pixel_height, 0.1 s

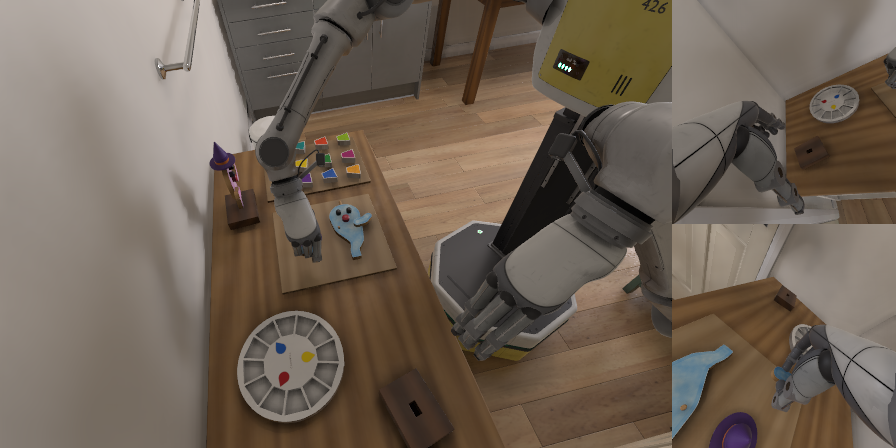R -95 621 435, -1 100 0, 33 0 -94, 6, tips 17 36 122, 18 68 124, 7 49 68, -11 46 60. L 182 412 191, 0 100 0, 85 0 52, 104, tips 9 10 133, 25 -112 135, 6 -113 135, -11 -113 131. Camera 689, -5 77 63, 100 7 0

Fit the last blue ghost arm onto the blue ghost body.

R323243069500507500494t500508497i501493497m500500500r500500500 L500306277500500500500
